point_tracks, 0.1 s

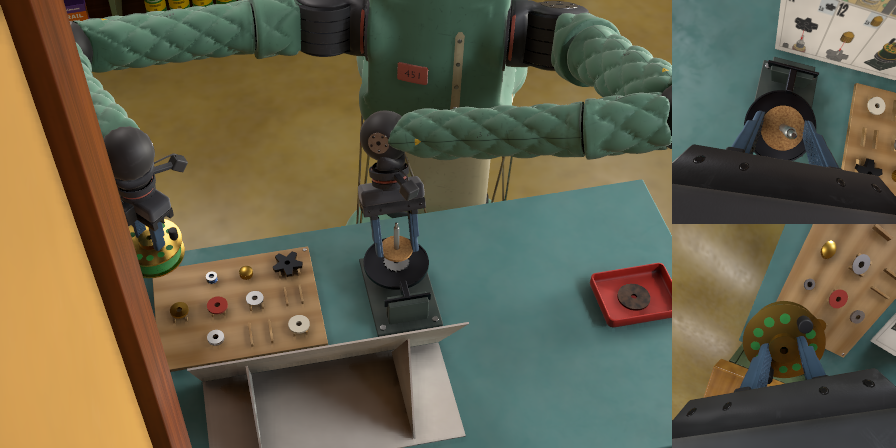R -331 22 1819, 4 66 75, 77 46 -44, 37. L 110 41 1849, 12 93 36, -98 16 -8, 53. Camera 1514, -4 -66 -75
0: (136.0, 189.5, 1.729)
1: (137.5, 228.2, 1.832)
2: (159.7, 243.0, 1.807)
10: (389.3, 183.0, 1.807)
11: (375.9, 248.8, 1.846)
12: (415.6, 242.4, 1.853)

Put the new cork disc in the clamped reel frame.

0: (136.1, 189.2, 1.728)
1: (139.5, 229.3, 1.829)
2: (157.7, 241.4, 1.809)
10: (389.0, 188.0, 1.816)
11: (376.5, 253.3, 1.856)
12: (414.5, 247.1, 1.862)
